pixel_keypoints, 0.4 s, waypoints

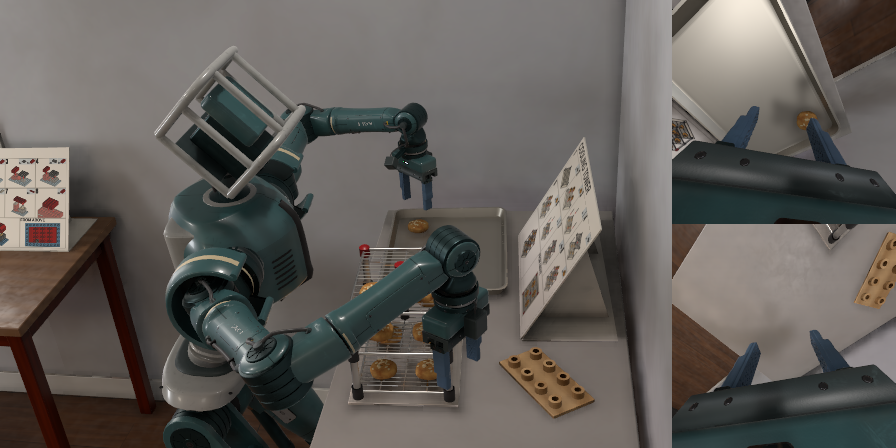R 189 219 1345, 11 86 49, 65 -44 62, 70. L 194 -60 2097, 11 87 48, -58 -34 74, 68. Base. Camera 1127, -11 -87 -49

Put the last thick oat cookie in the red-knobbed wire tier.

R618615500 L576406549568462547590478549 B500500500
